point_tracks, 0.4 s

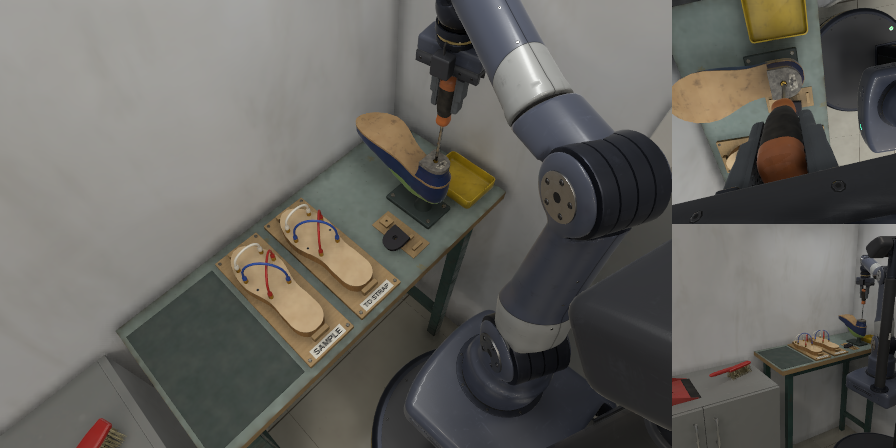R 190 -211 794, 7 55 83, 77 51 -40, 29. Base. Camera 884, -7 -55 -83
0: (456.1, 38.2, 0.694)
1: (433.5, 94.1, 0.804)
2: (458.2, 105.6, 0.784)
base: (0.000, 0.000, 0.000)

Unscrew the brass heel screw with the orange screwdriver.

0: (455.3, 40.3, 0.697)
1: (440.0, 99.1, 0.801)
2: (450.0, 103.8, 0.793)
